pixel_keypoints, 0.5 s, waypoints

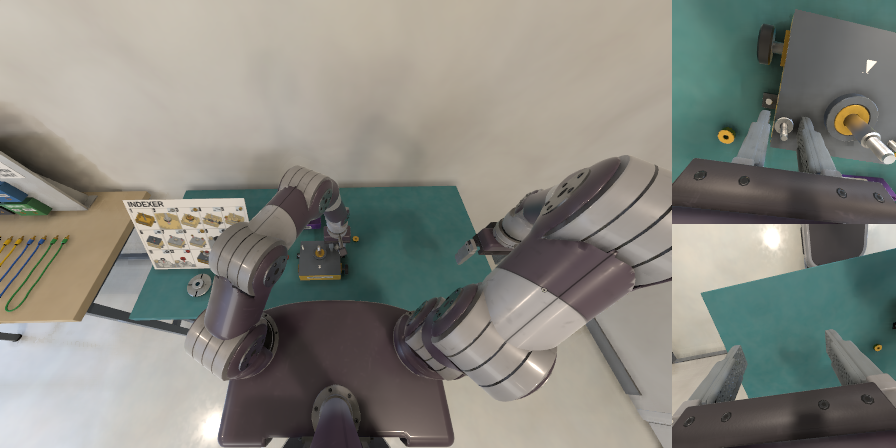R 391 94 615, 0 54 84, -100 0 0, 94. L 4 92 893, 0 55 84, -100 2 -1, 34. Base. Head 0 57. Camera 873, 0 -54 -84

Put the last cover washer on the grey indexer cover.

R668518500 L500506484493531486507530486 B500500500
